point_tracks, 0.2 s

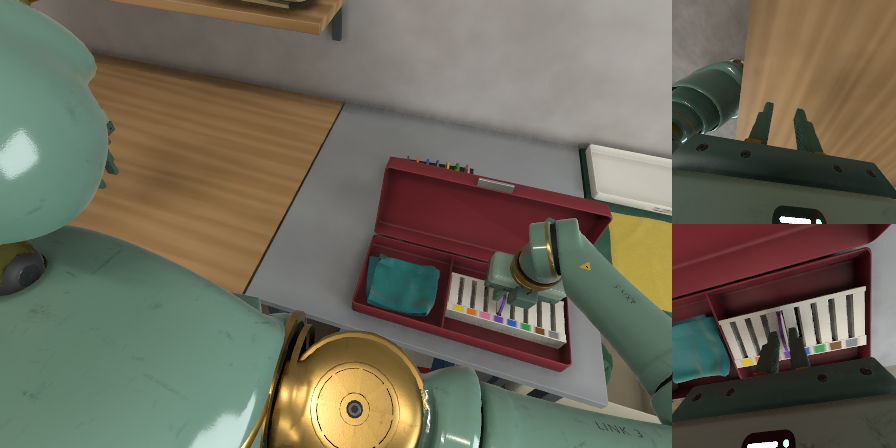R 309 131 696, 5 47 88, 95 25 -19, 15. L -454 -96 747, -1 63 78, 25 -75 61, 30. Base. Camera 686, 1 -62 -78
0: (530.1, 271.5, 0.590)
1: (494.0, 292.0, 0.699)
2: (513.7, 297.4, 0.692)
10: (71.6, 123.4, 0.654)
11: (111.7, 165.9, 0.763)
12: (95.9, 183.1, 0.732)
base: (0.000, 0.000, 0.000)

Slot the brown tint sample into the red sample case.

0: (537.1, 260.1, 0.569)
1: (498.8, 283.1, 0.678)
2: (519.2, 288.5, 0.671)
10: (71.5, 123.4, 0.654)
11: (111.6, 165.8, 0.763)
12: (95.8, 183.0, 0.732)
